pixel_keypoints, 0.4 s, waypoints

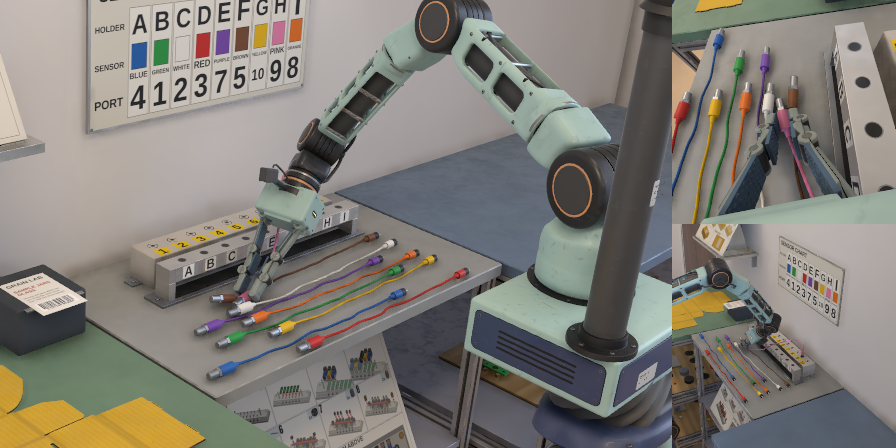R -141 101 1848, -42 86 -30, -87 -28 41, 15. Base. Camera 855, 9 -92 -39

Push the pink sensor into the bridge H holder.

R447488496422586501412581497 B499500500
